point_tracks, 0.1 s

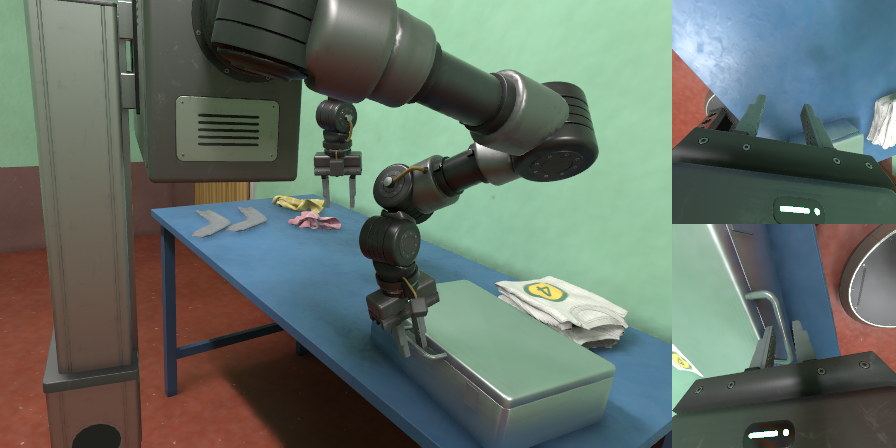R 132 208 880, 23 88 42, -86 39 -32, 25. L 9 -54 1243, 4 93 36, 99 0 -10, 50. Base. Camera 541, 8 -95 -29
0: (399.0, 286.1, 0.829)
1: (421.9, 337.3, 0.887)
2: (400.9, 349.2, 0.872)
10: (336.9, 152.7, 1.200)
11: (353.1, 200.8, 1.240)
12: (324.6, 201.0, 1.247)
base: (0.000, 0.000, 0.000)

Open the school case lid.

0: (399.0, 286.3, 0.828)
1: (421.7, 337.4, 0.886)
2: (400.8, 349.4, 0.872)
10: (336.9, 152.7, 1.200)
11: (353.1, 200.7, 1.240)
12: (324.6, 201.0, 1.247)
